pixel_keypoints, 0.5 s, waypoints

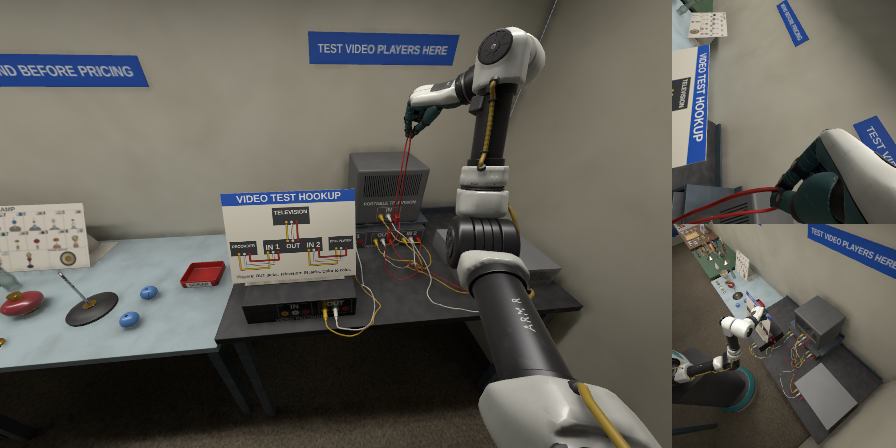R 190 -232 569, -11 43 90, -86 -50 13, 0, tips 15 44 125, 17 50 125, 7 45 63, -10 43 56, -22 42 51. Base. Head -21 32. Camera 688, 1 -83 -56

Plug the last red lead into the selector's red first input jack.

R597294500t503520492i504482492m500500500r500500500l500500500
